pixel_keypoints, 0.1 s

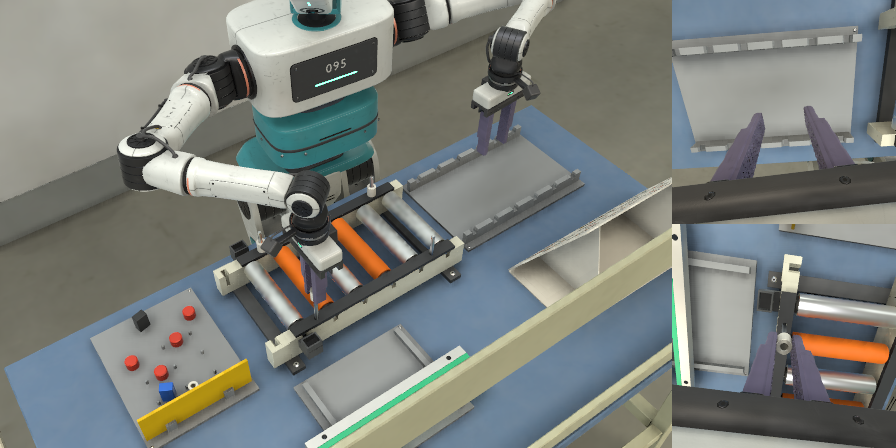R -39 127 1366, 2 68 74, -55 -61 57, 19. L 351 -183 1634, 2 68 74, -79 47 -40, 52. Base. Camera 1248, -2 -68 -74

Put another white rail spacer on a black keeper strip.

R475538501482607503474592499 L662314500644387501664368499 B500500500
